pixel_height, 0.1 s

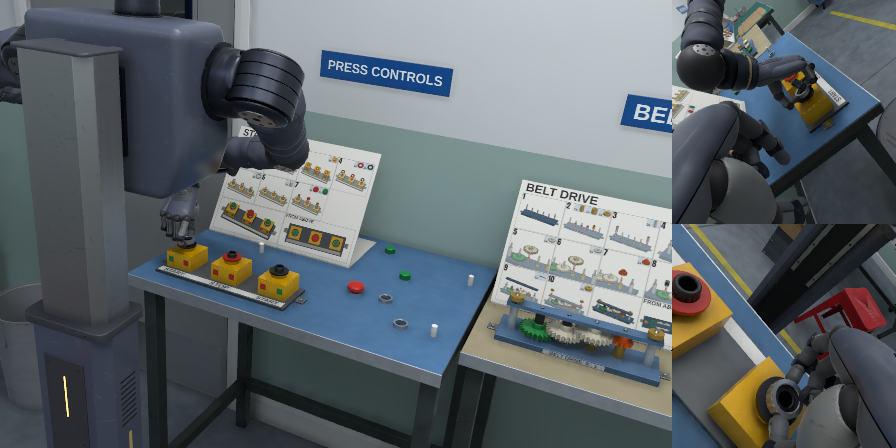R -303 641 1374, 0 100 0, -10 0 -99, 17, tips 17 24 107, 17 68 108, 6 44 74, -10 40 66, -22 39 59. L -525 530 1529, 22 97 -13, -83 26 49, 19, tips 15 -23 125, 15 -70 125, 6 -43 74, -10 -41 66, -22 -39 59. Camera 700, 3 38 93, 100 -8 0

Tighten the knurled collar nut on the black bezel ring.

R185243060500500500483t501509496i502488495m500500497r500500497l501500497 L110171171500500500501t500500500i500501500m500500500r500500499l500500499
